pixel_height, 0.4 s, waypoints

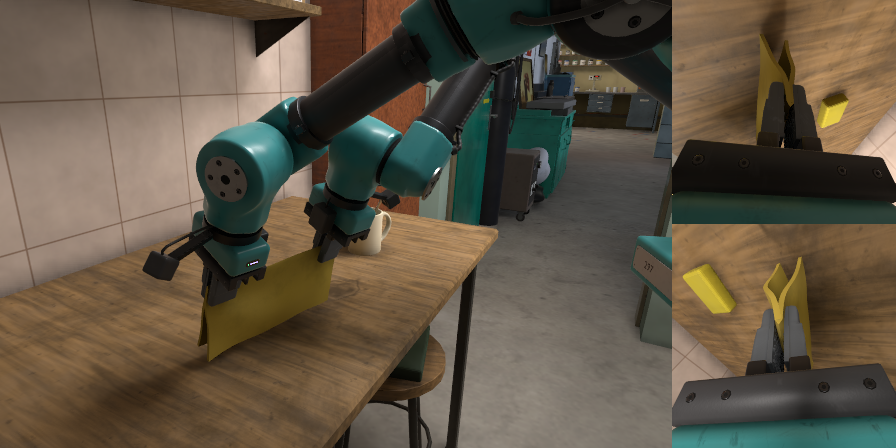R -16 264 682, -29 92 26, 67 39 -63, 5. L -153 266 541, -28 92 27, -66 -39 64, 6. Camera 382, 0 31 95, 100 0 0

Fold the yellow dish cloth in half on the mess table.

R324248119502500502499 L217287118501500501499
